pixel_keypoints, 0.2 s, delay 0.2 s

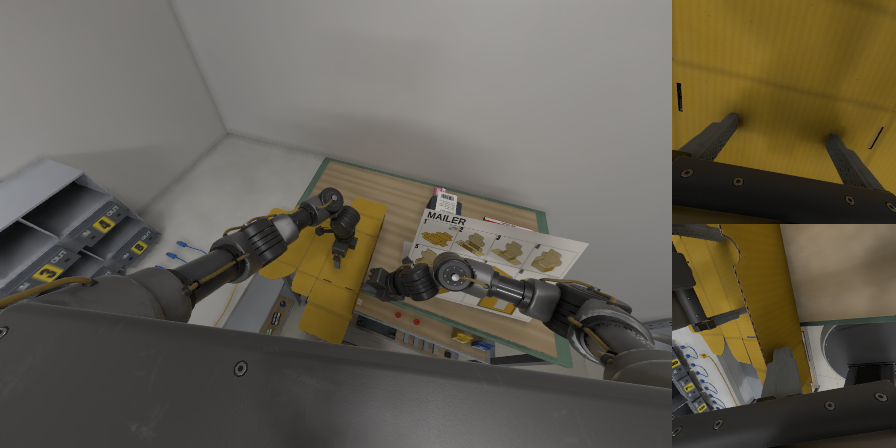R 97 201 719, -52 29 81, 77 57 29, 0. L 27 108 850, 0 56 83, 37 -77 52, 109. Base. Head 7 56. Camera 789, 0 -56 -83

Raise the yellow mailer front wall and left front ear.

R552585505522585502528592506 L506520508512521510499568504 B500500500 E500499
